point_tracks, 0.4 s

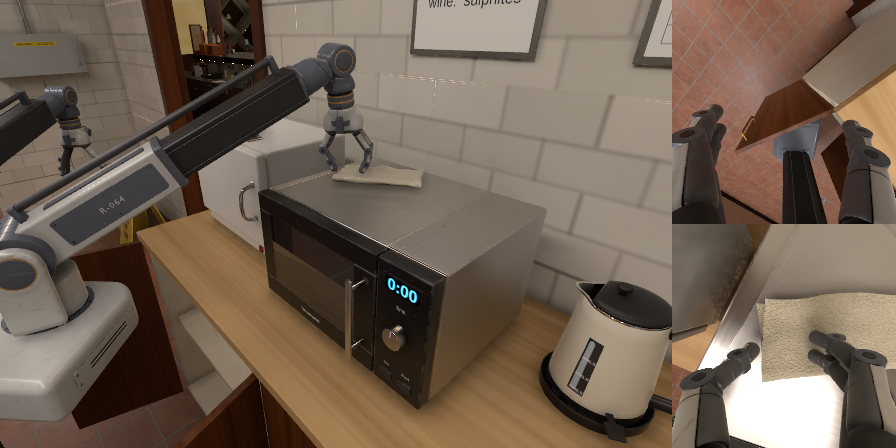R 31 -143 932, 12 83 55, 97 2 -25, 54, tips 0 -36 145, 12 35 147, -12 34 146. L -853 -179 1293, 1 89 46, 100 2 -6, 126, tips 0 75 145, 12 -74 147, -12 -74 147. Camera 1520, -1 -89 -46
0: (341.9, 116.6, 0.866)
1: (332.9, 164.8, 0.941)
2: (362.2, 164.3, 0.923)
3: (0.000, -0.036, 0.145)
4: (0.012, 0.035, 0.147)
5: (-0.012, 0.034, 0.146)
10: (73.2, 135.4, 1.238)
11: (105.3, 170.7, 1.288)
12: (64.2, 170.2, 1.297)
13: (0.000, 0.075, 0.145)
14: (0.012, -0.074, 0.147)
15: (-0.012, -0.074, 0.147)

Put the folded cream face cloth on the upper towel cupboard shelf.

0: (342.4, 117.5, 0.867)
1: (332.8, 165.5, 0.942)
2: (362.3, 165.3, 0.924)
5: (-0.012, 0.035, 0.146)
10: (73.1, 135.4, 1.238)
11: (105.3, 170.7, 1.288)
12: (64.2, 170.3, 1.297)
